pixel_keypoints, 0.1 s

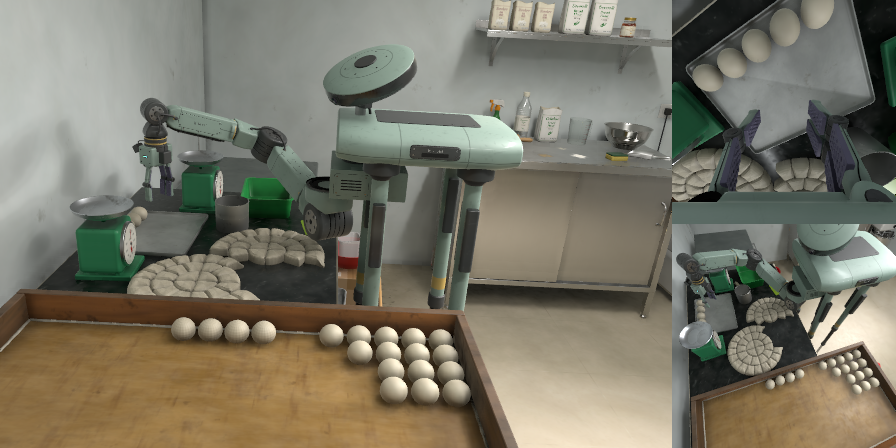R -539 -95 1745, -7 93 37, 48 -29 82, 60. Base. Camera 717, 6 -93 -36

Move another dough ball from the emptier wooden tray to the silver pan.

R332403470326469468340456473 B500500500
